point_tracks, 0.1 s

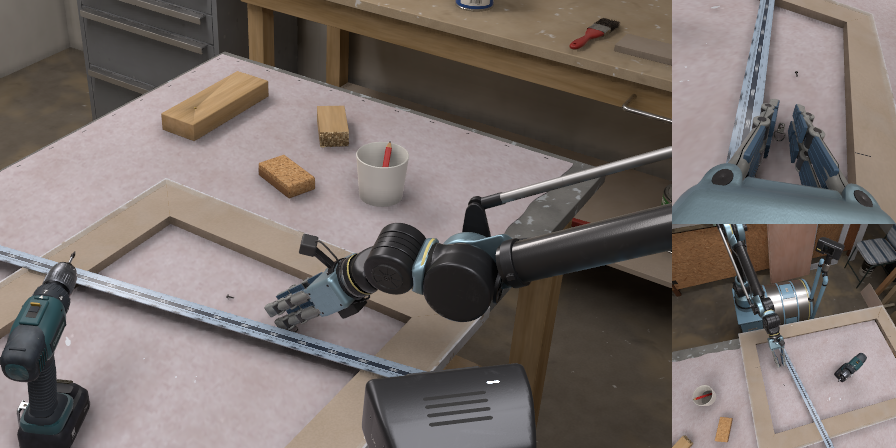R -77 134 1607, -64 34 69, 52 -47 72, 23. Camera 1044, 1 -83 -55
0: (335.4, 285.3, 1.525)
1: (279.1, 315.0, 1.592)
2: (293.9, 300.8, 1.623)

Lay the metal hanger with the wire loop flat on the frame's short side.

0: (335.6, 289.0, 1.529)
1: (279.5, 318.6, 1.596)
2: (294.2, 304.3, 1.627)
